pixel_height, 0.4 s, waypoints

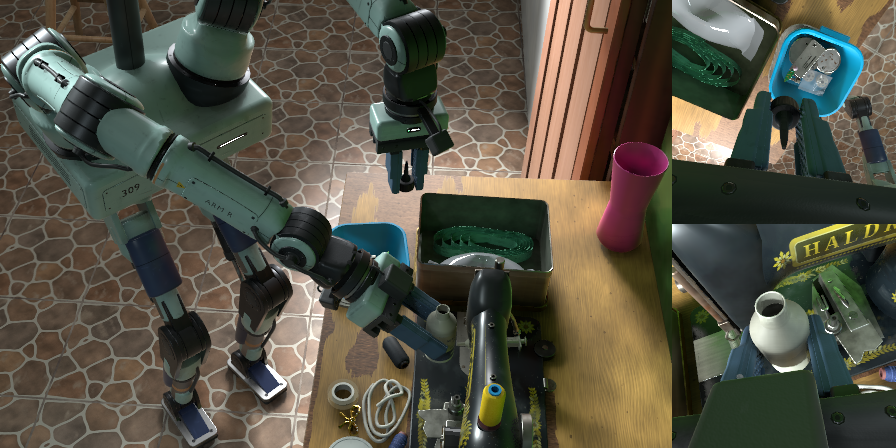R 118 931 736, 80 55 -26, -32 0 -95, 38. L 82 828 926, 0 100 0, -98 0 -20, 23. Camera 1041, -1 70 71, 100 2 0

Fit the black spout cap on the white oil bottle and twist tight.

R396269130500498500488 L398179220500500500487
